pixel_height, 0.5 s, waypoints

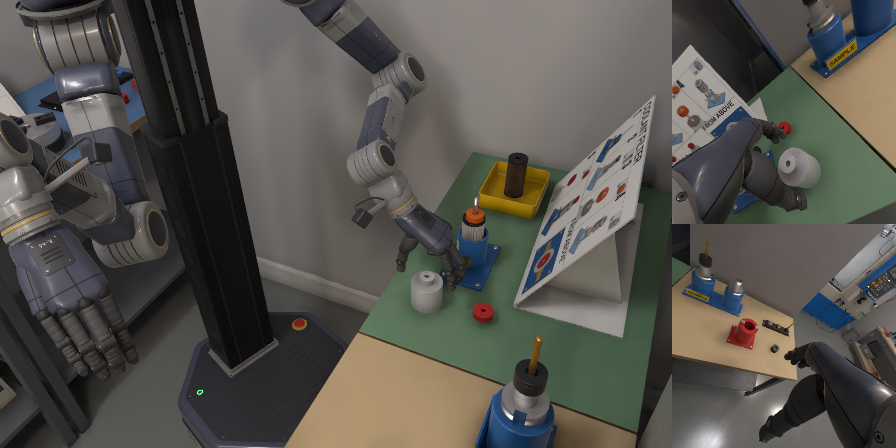R -312 508 456, 0 100 0, 65 0 -76, 96, tips 15 -12 123, 21 106 124, 4 106 125, -13 107 122, -28 104 102. L 116 761 780, 0 100 0, -88 0 47, 88, tips 15 5 124, 23 -98 126, 6 -98 125, -10 -40 66, -22 -39 60. Base. Camera 838, -5 63 78, 100 7 0

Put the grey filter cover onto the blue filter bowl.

R104328329500500500500 L425281053500500500481t500488500i500511500m500513500r500500500l501500500 B500500500
